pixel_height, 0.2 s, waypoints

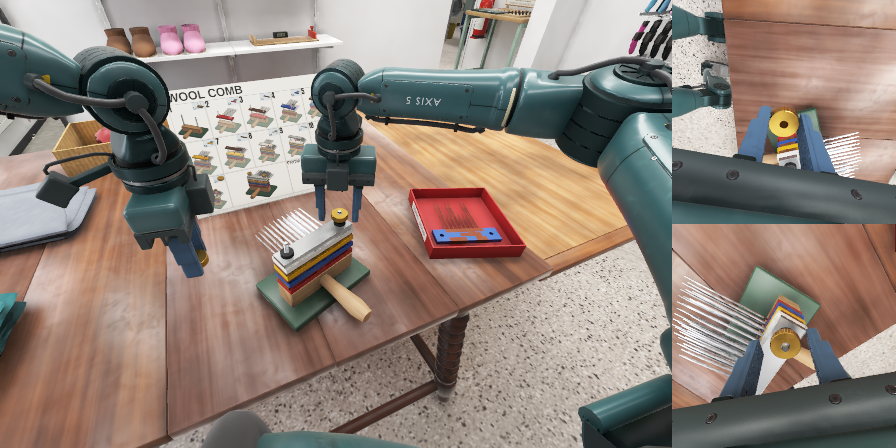R 5 333 414, 0 100 0, 100 0 -6, 47. L -185 292 271, 0 100 0, -23 0 97, 29. Base. Camera 488, 0 65 76, 100 0 0

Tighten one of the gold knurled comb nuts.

R338212155500500500513 L194256197500500500472 B500500500
